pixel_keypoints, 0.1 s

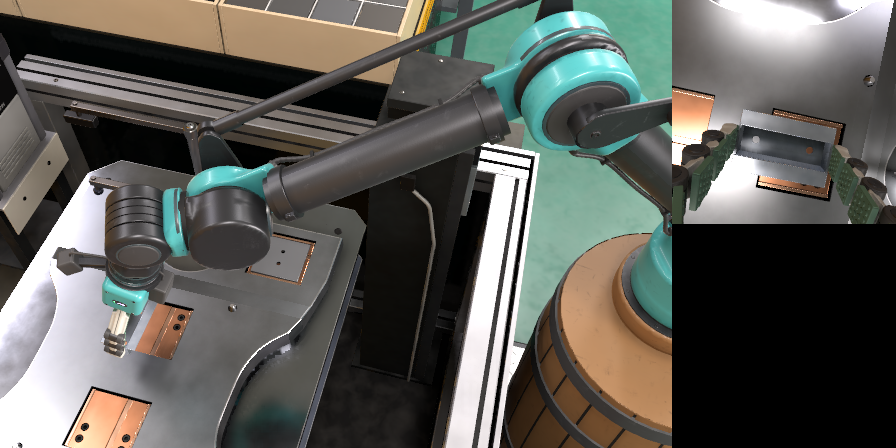R -291 135 1016, -27 52 81, 26 -77 58, 81. Camera 990, 0 -60 -80

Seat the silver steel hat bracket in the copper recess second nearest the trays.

R311570514294669516320589509
